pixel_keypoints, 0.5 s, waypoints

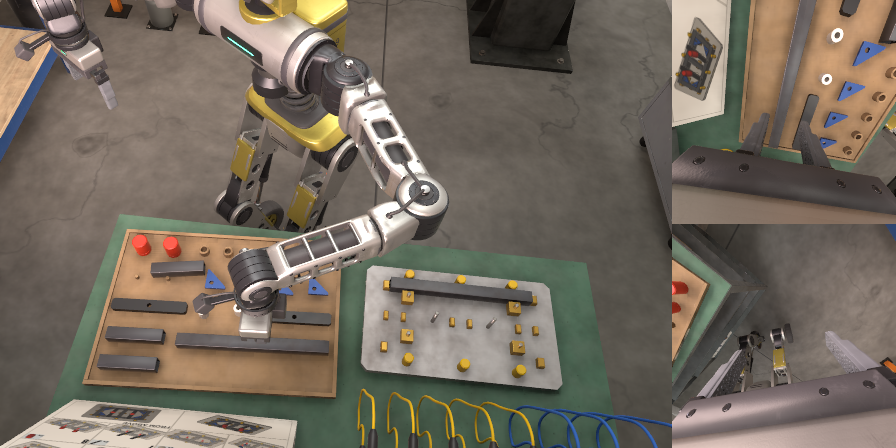R -506 -285 1082, -6 52 85, -75 -59 31, 110. L -132 181 931, -6 52 85, 4 -85 52, 41. Base. Camera 1032, 6 -52 -85

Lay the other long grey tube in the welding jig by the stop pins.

L426647607432656595428701598 B500500500
